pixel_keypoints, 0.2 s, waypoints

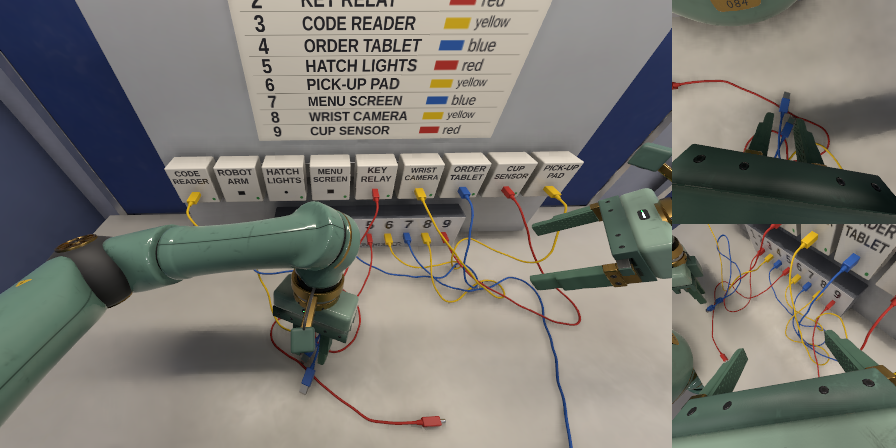R 307 42 370, -55 33 77, 51 -60 62, 108. L -39 200 399, -10 88 47, -94 -24 25, 29. Base. Head -3 44. Camera 499, 0 -72 -70

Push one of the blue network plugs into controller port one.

R832502500 L480607508459680508490698505 B500500500
